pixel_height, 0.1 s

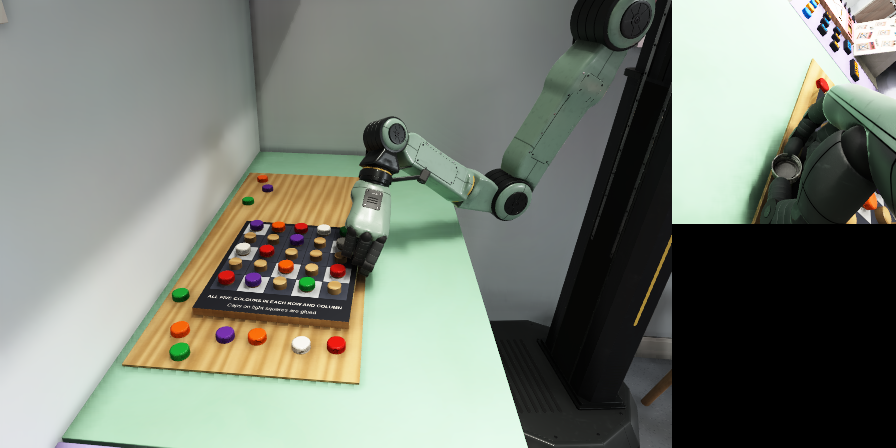R 58 512 756, -20 98 2, -12 0 -99, 13, tips 23 33 129, 24 78 130, 8 53 80, -13 50 71. Base. Camera 527, 0 48 88, 100 -1 0

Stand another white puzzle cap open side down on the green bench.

R364264018502500518498t499501499i500497499m500500500r500500500
